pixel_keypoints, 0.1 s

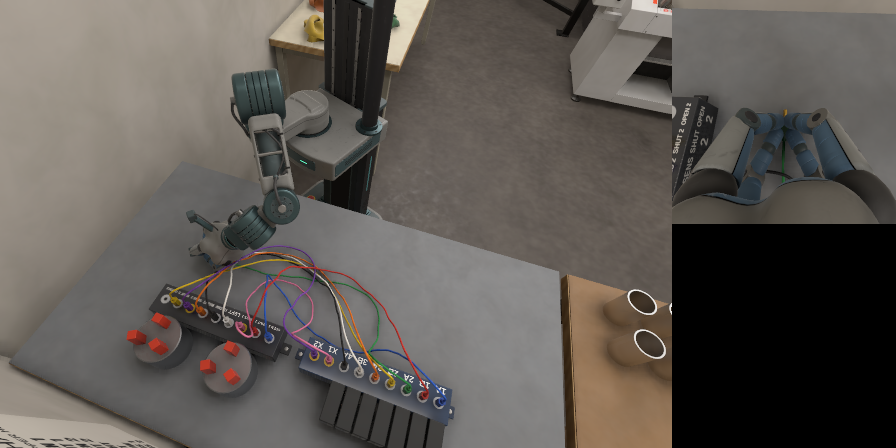R -339 69 867, -65 24 72, 71 -16 69, 9, tips 0 -12 157, 13 0 158, 0 16 157, -15 0 158. Base. Camera 806, 2 -56 -83

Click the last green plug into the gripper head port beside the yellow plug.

R389519481366534486374532479t500501500i500500499m500488496r509500496 B500500500
